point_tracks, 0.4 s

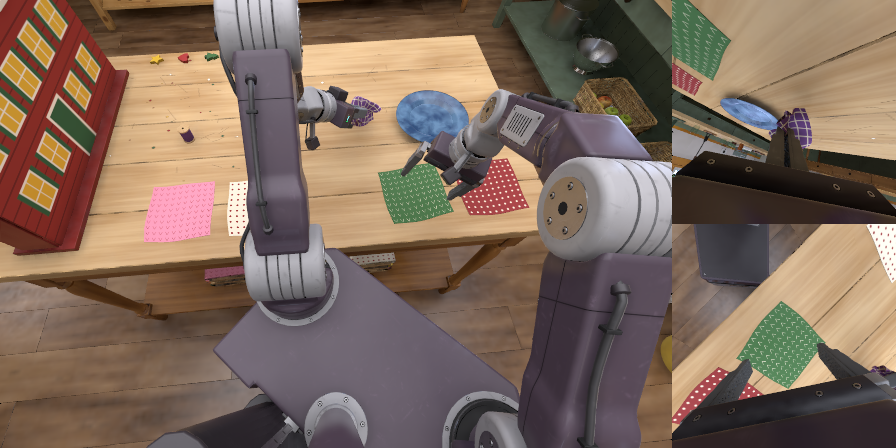R 215 -96 723, -17 25 95, -89 -46 -4, 110. L 62 -290 812, 60 -21 78, -72 -56 40, 4. Camera 698, 0 -44 -90
0: (456.3, 157.9, 0.608)
1: (452.9, 194.2, 0.725)
2: (403.5, 168.0, 0.720)
10: (331.1, 107.5, 0.719)
11: (355.7, 109.1, 0.817)
12: (362.6, 112.9, 0.807)

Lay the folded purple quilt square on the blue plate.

0: (456.2, 157.9, 0.608)
1: (452.9, 194.2, 0.725)
2: (403.4, 168.0, 0.720)
10: (330.2, 108.9, 0.722)
11: (356.1, 108.1, 0.816)
12: (362.4, 112.0, 0.807)
